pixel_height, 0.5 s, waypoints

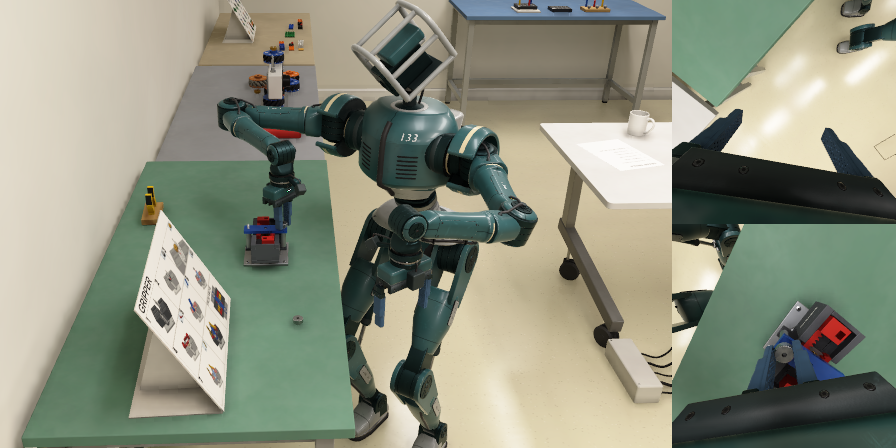R -135 942 1797, 0 100 -1, -61 0 -79, 24. L 149 873 1274, 0 100 0, 80 0 60, 110. Base. Camera 1046, 1 46 89, 100 -1 0

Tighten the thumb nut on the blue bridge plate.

R282222103501625500486 L400309173 B500500500
